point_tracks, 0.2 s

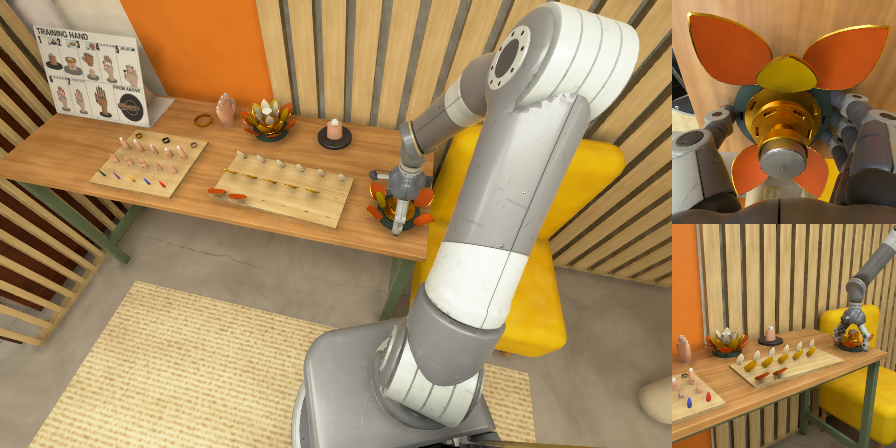R 192 -45 932, 0 56 83, 18 -81 55, 126, tips 0 -76 176, 30 65 178, 0 73 178, -30 66 178. Base. Head -10 56. Camera 772, 0 -56 -83
0: (404.9, 182.0, 0.833)
1: (395.7, 227.8, 0.892)
2: (398.9, 190.4, 0.972)
3: (0.000, -0.076, 0.176)
4: (0.030, 0.065, 0.178)
5: (0.000, 0.073, 0.178)
6: (-0.030, 0.066, 0.178)
base: (0.000, 0.000, 0.000)
head: (-0.175, 0.976)

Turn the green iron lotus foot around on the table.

0: (402.6, 181.7, 0.833)
1: (398.8, 225.7, 0.896)
2: (392.2, 191.6, 0.969)
3: (0.000, -0.047, 0.178)
4: (0.030, 0.049, 0.179)
5: (0.000, 0.060, 0.180)
6: (-0.030, 0.049, 0.178)
head: (-0.177, 0.976)
